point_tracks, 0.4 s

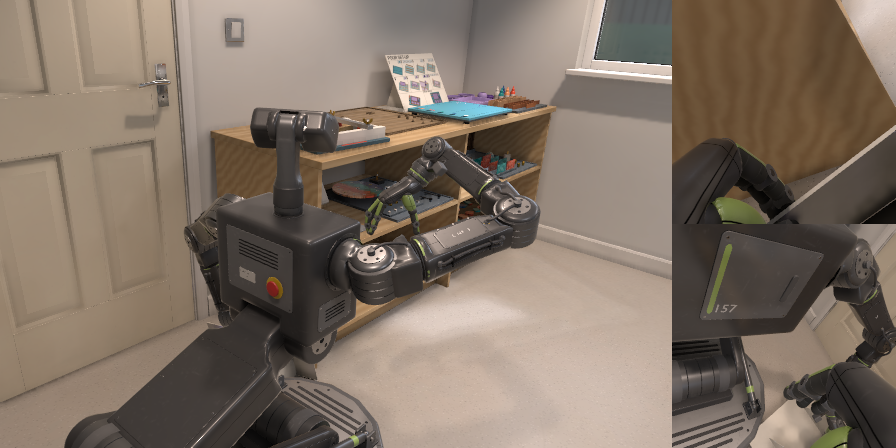R 144 15 1317, -3 97 23, -100 -2 -5, 96, tips 16 -12 123, 21 104 125, 4 106 126, -13 107 122, -28 103 103. L -278 411 1868, 4 84 53, -40 50 -77, 0, tips 15 -45 123, 21 -57 125, 7 -56 124, -10 -43 56, -22 -42 51. Base. Camera 1254, 3 -93 -37
0: (394.7, 182.1, 1.290)
1: (414.9, 229.5, 1.320)
2: (369.3, 228.8, 1.314)
3: (0.016, -0.012, 0.123)
4: (0.021, 0.104, 0.125)
5: (0.004, 0.106, 0.126)
6: (-0.013, 0.107, 0.122)
7: (-0.028, 0.103, 0.103)
10: (253.2, 312.5, 1.804)
11: (256.0, 339.6, 1.860)
12: (258.8, 335.9, 1.875)
13: (0.015, -0.045, 0.123)
14: (0.021, -0.057, 0.125)
15: (0.007, -0.056, 0.124)
16: (-0.010, -0.043, 0.056)
17: (-0.022, -0.042, 0.051)
base: (0.000, 0.000, 0.000)

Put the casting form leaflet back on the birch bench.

0: (394.7, 182.0, 1.289)
1: (414.9, 229.5, 1.320)
2: (369.3, 228.8, 1.314)
4: (0.021, 0.105, 0.124)
7: (-0.029, 0.105, 0.102)
10: (253.1, 310.8, 1.801)
11: (255.1, 338.9, 1.853)
12: (258.0, 335.3, 1.869)
13: (0.021, -0.081, 0.099)
14: (0.020, -0.036, 0.115)
15: (0.005, -0.042, 0.116)
17: (-0.021, -0.042, 0.051)
